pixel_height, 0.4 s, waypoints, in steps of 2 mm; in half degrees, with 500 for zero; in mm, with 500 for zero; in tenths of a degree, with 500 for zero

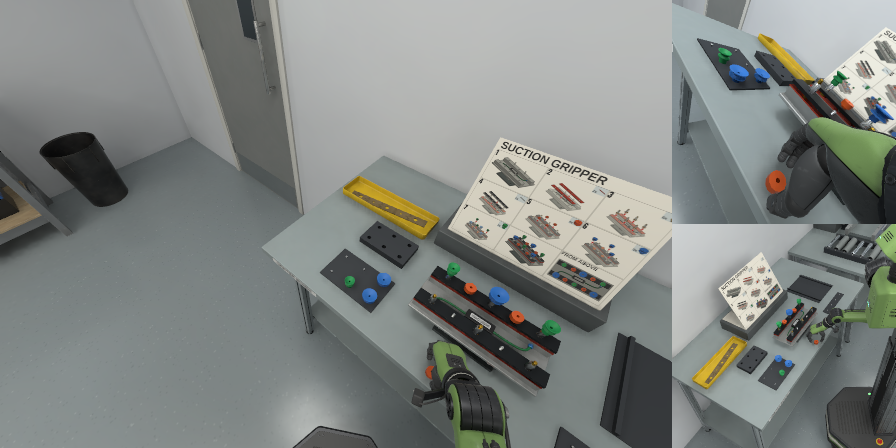R 231 716 178, 0 100 0, 24 0 97, 45, tips 15 17 125, 23 76 126, 6 77 126, -10 40 66. Base. Camera 1598, 0 74 67, 100 0 0

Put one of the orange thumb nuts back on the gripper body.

R431372433500501500501t500500500i501500500m500500500r500500500 B500500500
